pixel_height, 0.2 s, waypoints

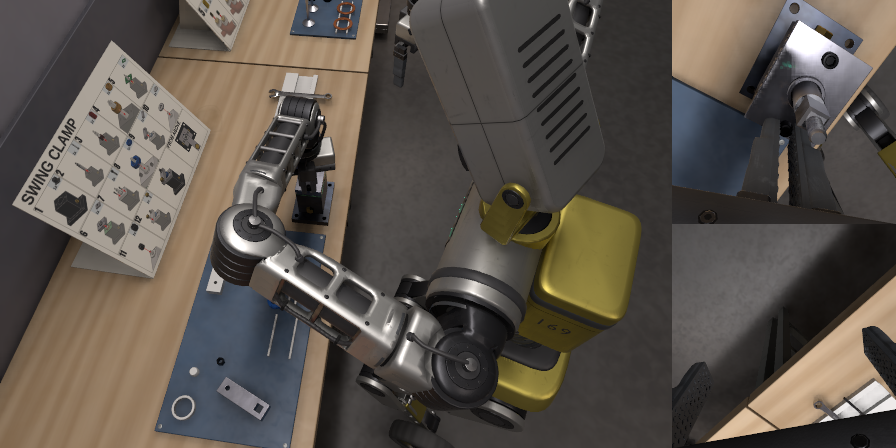R 150 664 765, 0 100 0, -65 0 -76, 110. L -77 788 548, 0 100 0, 99 0 16, 9. Base. Camera 898, -2 87 50, 100 2 0

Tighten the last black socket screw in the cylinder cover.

R415063234 L306185109500559500491 B500500500
